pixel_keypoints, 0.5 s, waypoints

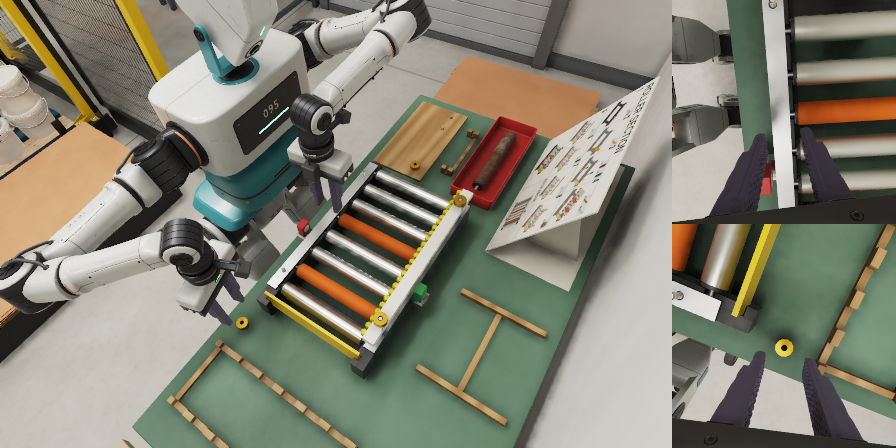R -217 176 877, 10 57 82, -35 79 -51, 43. L -18 -49 972, 10 58 81, 85 37 -37, 38. Base. Camera 885, -10 -57 -81

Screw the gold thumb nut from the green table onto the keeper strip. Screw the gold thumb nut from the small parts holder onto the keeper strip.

R376586505403606504389646503 L515379521530433528506435511 B500500500
